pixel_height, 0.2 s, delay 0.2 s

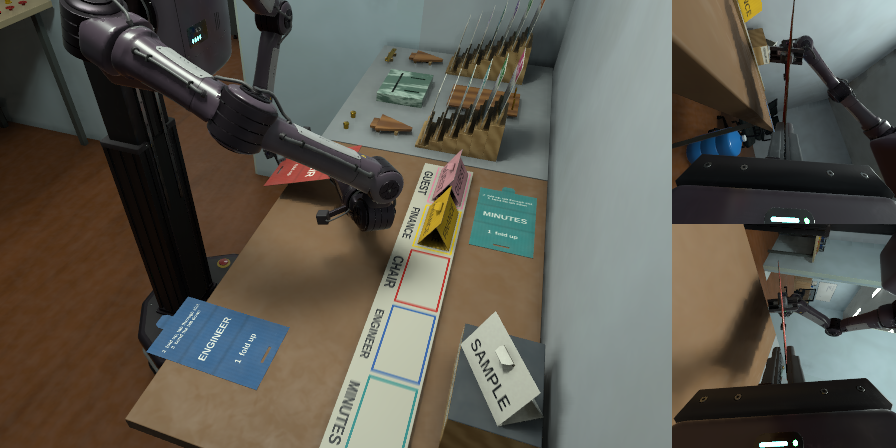R -2 685 940, -38 23 90, -32 -94 11, 8. L -140 752 1109, 18 -18 -97, -33 -94 11, 0. Base. Camera 783, 0 66 75, 100 0 0

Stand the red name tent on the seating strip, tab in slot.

R334177098499500497493 L282159032501500503499 B500500500
